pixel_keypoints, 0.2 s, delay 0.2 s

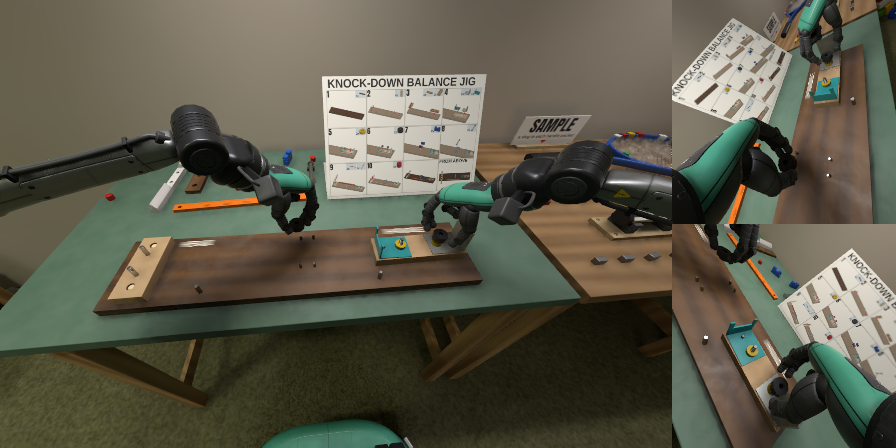R 211 17 479, -2 69 72, -58 -60 56, 39, tips 16 20 125, 24 74 126, 6 74 125, -10 40 66, -21 39 59. L -74 -3 458, -2 70 71, -71 50 -50, 23, tips 16 -27 125, 24 -64 125, 7 -66 126, -10 -41 61, -21 -40 56. Base. Head -5 38. Camera 435, 1 -70 -72

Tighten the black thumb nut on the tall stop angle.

R627441511614526513593502506t500500500i500499500m500499500r500500500l500500499 L453415499455502508466491491t500496499i500501500m500503499r500500499l500500500 B500500500
